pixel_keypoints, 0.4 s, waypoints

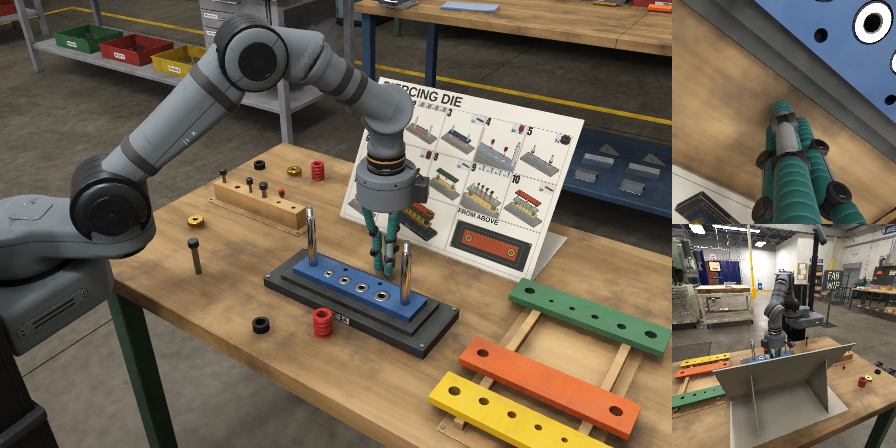R 91 74 1124, 4 85 53, -71 40 -58, 12. Base. Camera 686, -3 -85 -53

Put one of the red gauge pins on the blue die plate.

R548460473553543473542552477
